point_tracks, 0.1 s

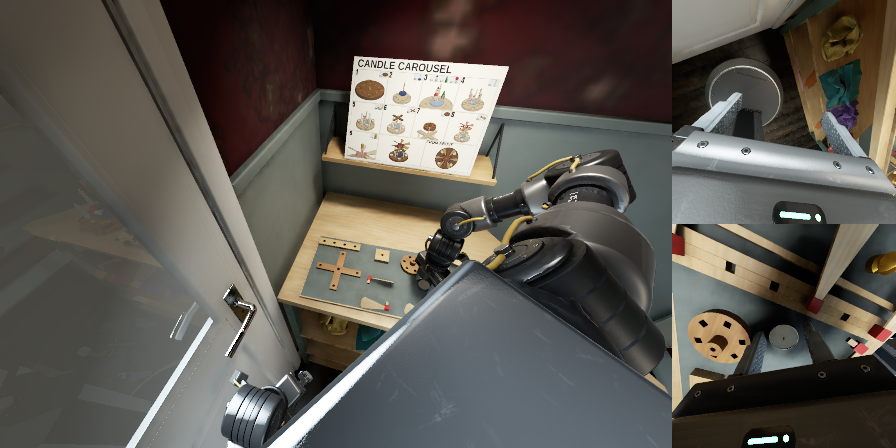R 295 200 799, 0 69 73, 38 67 -63, 52. L -110 407 563, 9 49 87, 72 -64 28, 110. Base. Head -38 47. Camera 748, 0 -69 -73
0: (434.7, 262.8, 0.712)
1: (417.3, 274.5, 0.822)
2: (430.6, 292.5, 0.776)
10: (271.2, 405.6, 0.459)
11: (308.6, 374.4, 0.581)
12: (265.5, 421.1, 0.544)
base: (0.000, 0.000, 0.000)
head: (-0.664, 0.814)

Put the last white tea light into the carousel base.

0: (434.4, 262.8, 0.712)
1: (420.5, 279.3, 0.810)
2: (426.4, 287.3, 0.789)
10: (271.1, 405.7, 0.459)
11: (308.5, 374.4, 0.581)
12: (265.5, 421.1, 0.544)
